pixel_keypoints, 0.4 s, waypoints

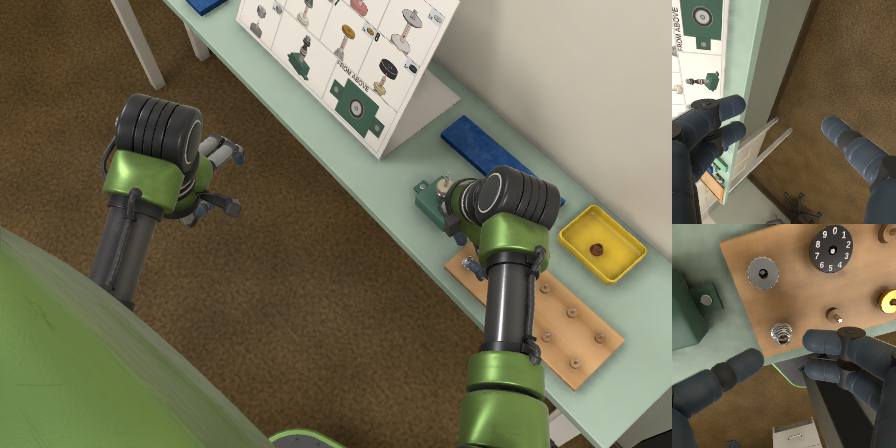R 201 45 1010, 12 53 84, 51 69 -51, 27, tips 0 -23 130, 12 21 131, -12 22 131. L -165 -63 959, 25 -12 96, -45 87 22, 60, tips 0 39 146, 12 -38 146, -12 -38 146. Base. Camera 1867, -6 -44 -89

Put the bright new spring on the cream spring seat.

R635495530623542525639573528t500500500i500500500m500499500 L344441500371471500395393499t500501500i500499500m500499500 B500500500
